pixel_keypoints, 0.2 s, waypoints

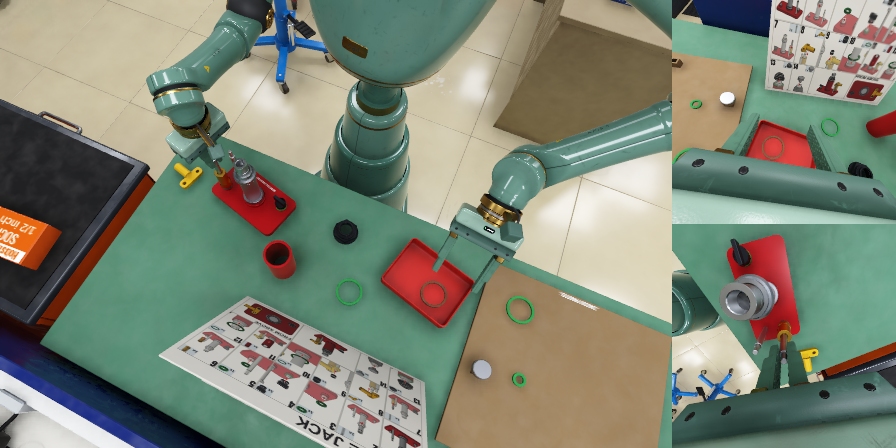R -264 -139 815, -1 37 93, -62 72 -30, 11. L 221 93 690, -38 84 39, -86 -48 18, 67. Base. Camera 853, 1 -37 -93

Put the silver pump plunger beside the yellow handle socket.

R356344482379392483371403485 L655492500
